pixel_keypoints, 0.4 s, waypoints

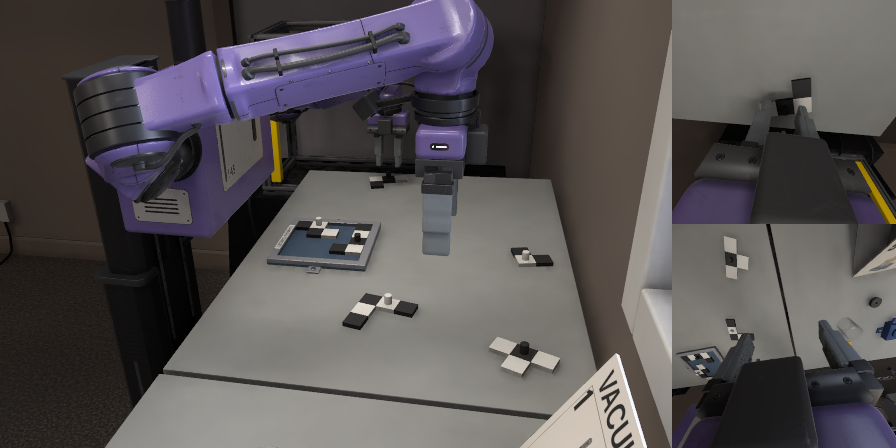R 120 -1 706, 4 90 43, -24 42 -87, 94. L 130 -157 1518, 4 91 42, -95 -9 29, 36. Base. Camera 1423, -4 -90 -43

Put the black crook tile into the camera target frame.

R606347500 L551339516541407516563409517 B500500500
